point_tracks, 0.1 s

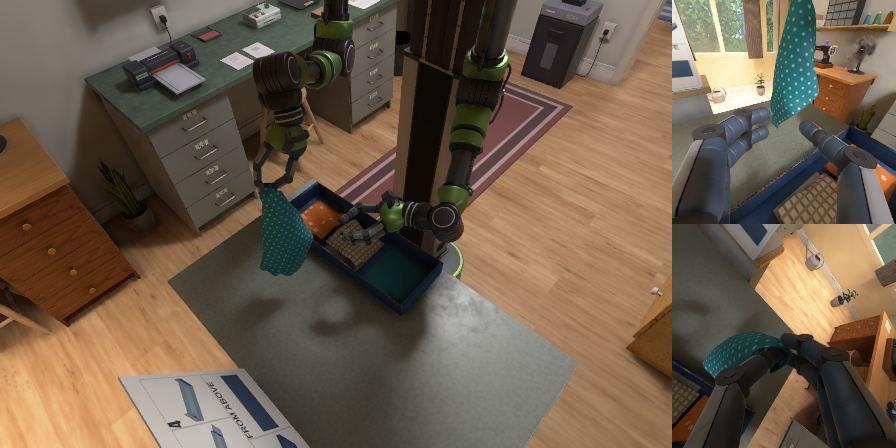R -154 -80 876, -44 86 24, -86 -34 -37, 0, tips 0 -6 146, 12 5 147, -12 3 148. L 26 8 984, -96 27 9, -15 -73 67, 32, tips 0 25 146, 12 -23 147, -12 -24 146. Base. Camera 950, -7 -64 -77
0: (286.9, 135.6, 0.847)
1: (268.3, 187.9, 0.880)
2: (259.8, 184.5, 0.872)
3: (0.000, -0.006, 0.146)
4: (0.012, 0.005, 0.147)
5: (-0.012, 0.003, 0.148)
10: (393.4, 212.7, 0.974)
11: (344.0, 218.6, 1.002)
12: (347.6, 234.2, 0.967)
13: (0.000, 0.025, 0.146)
14: (0.012, -0.023, 0.147)
15: (-0.012, -0.024, 0.146)
base: (0.000, 0.000, 0.000)

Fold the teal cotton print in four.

0: (286.9, 135.6, 0.847)
1: (268.3, 187.9, 0.880)
2: (259.7, 184.4, 0.872)
3: (0.000, 0.005, 0.141)
4: (0.012, -0.004, 0.144)
5: (-0.012, -0.006, 0.144)
10: (393.4, 212.8, 0.974)
11: (344.0, 218.7, 1.002)
12: (347.5, 234.3, 0.967)
13: (0.000, 0.026, 0.146)
14: (0.012, -0.024, 0.147)
15: (-0.012, -0.025, 0.146)
